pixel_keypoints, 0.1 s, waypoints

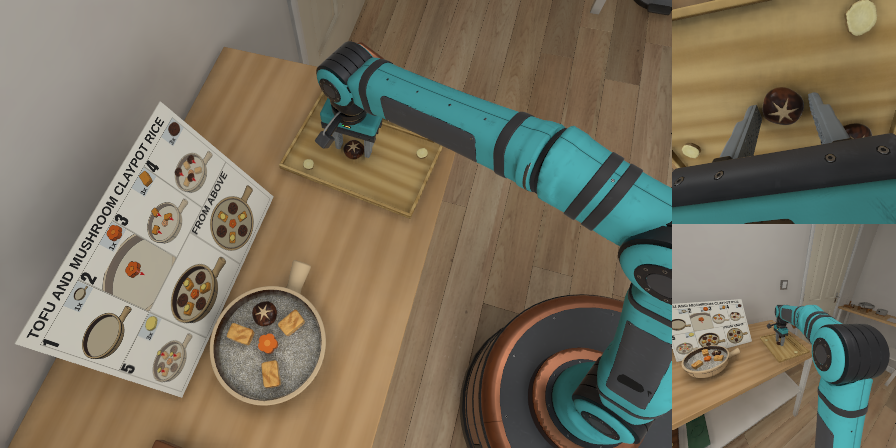R 37 -163 1028, 8 40 91, -93 -31 22, 55. Camera 898, -8 -40 -91

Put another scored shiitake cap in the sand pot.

R514333501
